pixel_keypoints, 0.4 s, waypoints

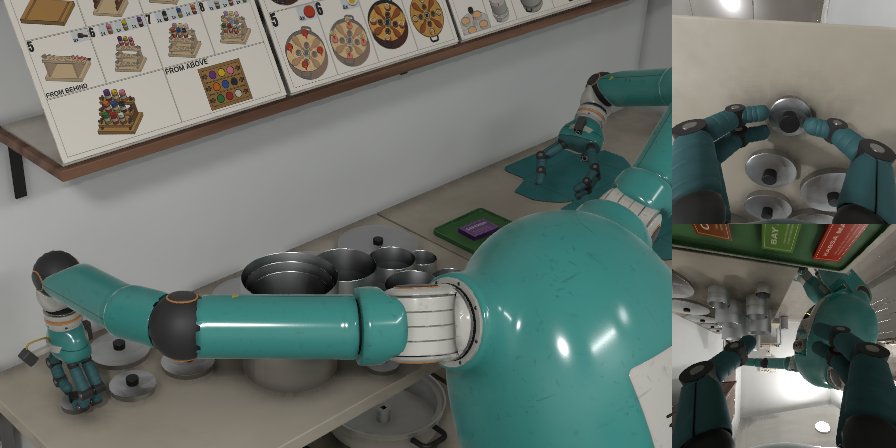R 439 -79 2120, -45 83 -34, 85 27 -46, 62, tips 0 -40 145, 12 39 147, -12 39 147. L -424 288 1772, 3 90 43, -68 -30 67, 33, tips 0 28 130, 12 -22 131, -12 -22 131. Base. Camera 1110, 1 -88 -47

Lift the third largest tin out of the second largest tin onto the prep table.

R744365500703431499740445501t500500500m500500500 L241623484244711484258728485t500494500i500499500m500499500 B500500500
